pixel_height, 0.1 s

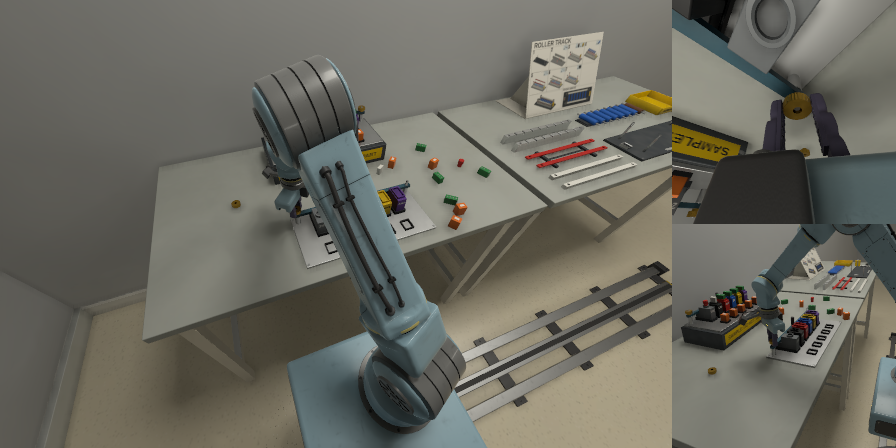R -111 550 530, 0 100 0, -32 0 -95, 27. Base. Head -20 50. Camera 616, 0 77 64, 100 0 0

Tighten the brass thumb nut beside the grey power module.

R299206066501556500473 B500500500
